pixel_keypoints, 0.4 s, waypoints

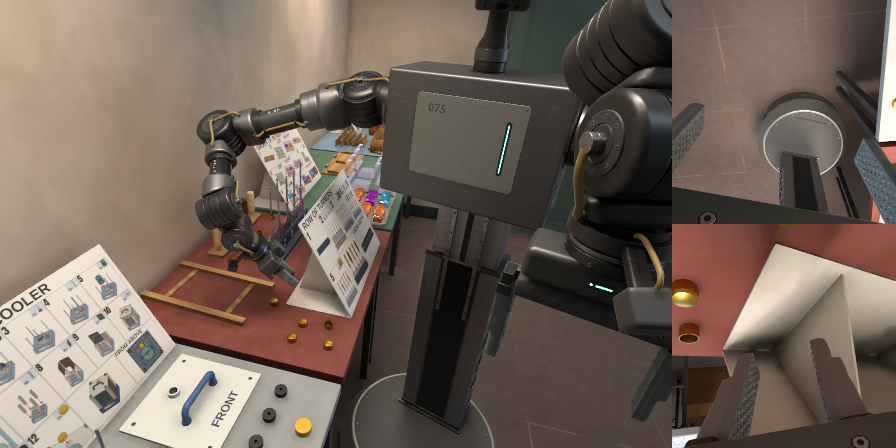R -123 140 1085, 54 58 61, -36 -49 79, 39. L 206 132 365, -3 88 47, -83 -29 48, 110. Camera 747, 3 -88 -47

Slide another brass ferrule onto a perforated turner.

R466618444500644469485626462 L770549500652669500810768500
